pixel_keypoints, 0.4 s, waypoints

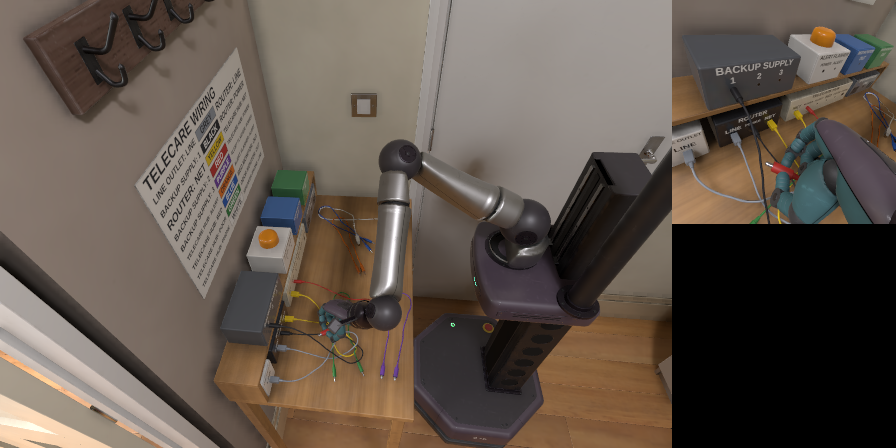R -26 285 978, -29 78 55, -51 -61 61, 0, tips 18 35 106, 19 55 108, 7 45 63, -10 43 56, -22 42 51. Base. Camera 1845, -6 -68 -73

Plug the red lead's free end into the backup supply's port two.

R485600483470637503470631499t501509496i502492495m500500500r500501499l500500500 B500500500
